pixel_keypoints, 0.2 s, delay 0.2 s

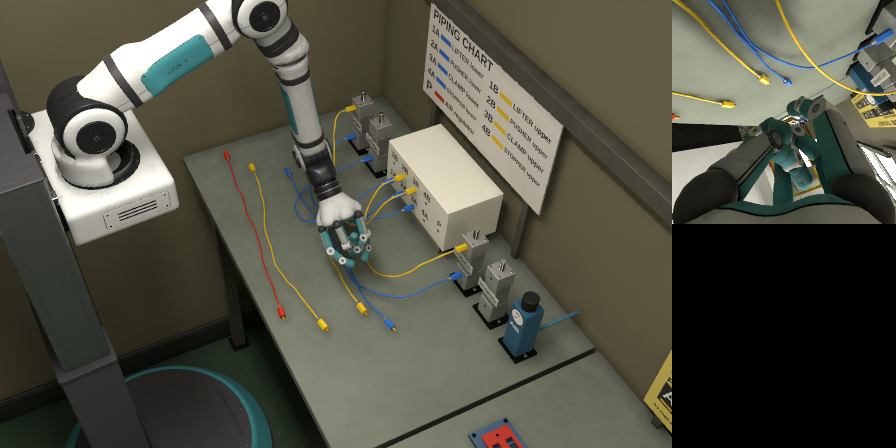R 47 75 1690, 39 92 9, 37 -7 -93, 24, tips 0 32 89, 19 -6 148, -3 -11 124, 8 -14 107, -15 -5 147. Base. Camera 1398, 0 -68 -73

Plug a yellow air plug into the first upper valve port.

R502517508516592509525593505t500496510i497501499m491495487r504498487l500501501 B500501501
